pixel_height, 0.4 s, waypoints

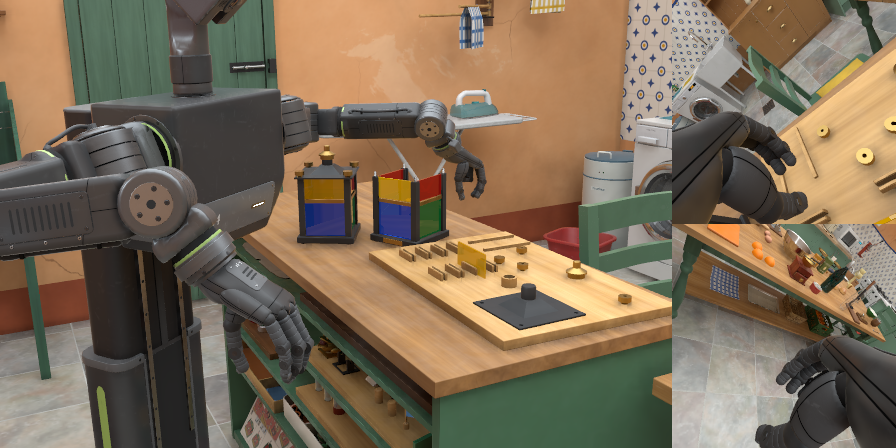R -82 346 723, 0 100 0, 99 0 -17, 40, tips 13 13 104, 18 66 105, 3 66 106, -10 66 102, -23 68 92. L 288 398 1676, 0 100 2, -88 0 -48, 24, tips 12 -21 105, 20 -57 105, 6 -57 105, -9 -34 56, -18 -33 50. Base. Camera 572, -1 26 96, 100 3 0

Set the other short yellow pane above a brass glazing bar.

R266363226500500500501t500500500i500500500m500500500r500501500l500500500 L471235102498516500501t500500500i500500500m500500500r500500500l500500500 B500500500
